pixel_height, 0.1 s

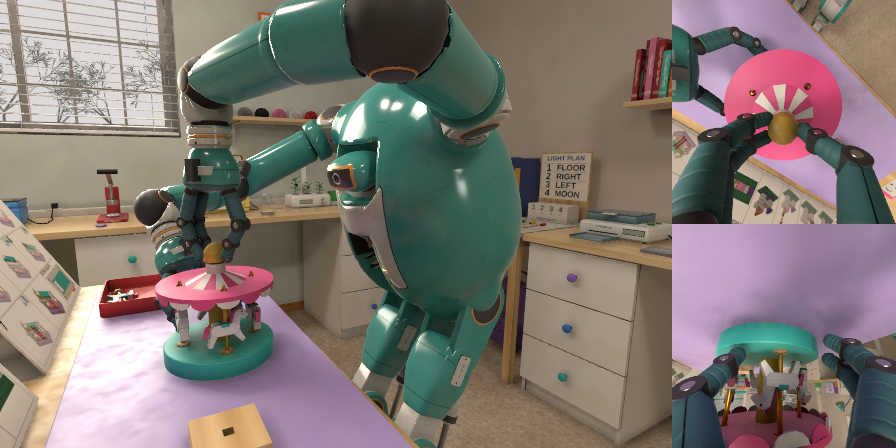R -217 252 627, 54 71 -45, 62 4 78, 85, tips 0 -52 146, 12 51 146, -12 51 147. L -178 128 561, 0 100 0, 89 0 -46, 24, tips 0 21 145, 12 -20 146, -12 -19 146. Base. Camera 298, 0 16 99, 100 0 0

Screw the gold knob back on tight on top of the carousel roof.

R207317037504500498504t500496500i500500500m500500500 L214249169501481499502t500502500i500498500m500498500 B500500500
